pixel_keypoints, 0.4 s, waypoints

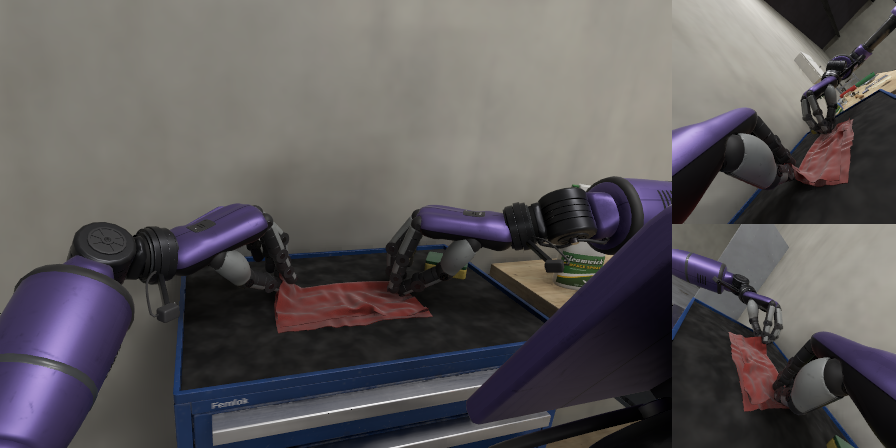R 135 124 914, -52 74 42, -79 -60 8, 0, tips 25 74 216, 37 90 220, 7 87 218, -22 88 213, -48 92 191. L -106 104 872, 45 55 70, -55 79 -27, 0, tips 25 -67 219, 37 -90 220, 7 -85 218, -22 -88 213, -48 -92 191. Camera 431, 5 -95 -32

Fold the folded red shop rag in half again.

R599527502567594502560585502t503520492i498485494m501496498r500500500l500500500 L410531501443584501449572501t503481494i499510496m500501499r500499500l500500500
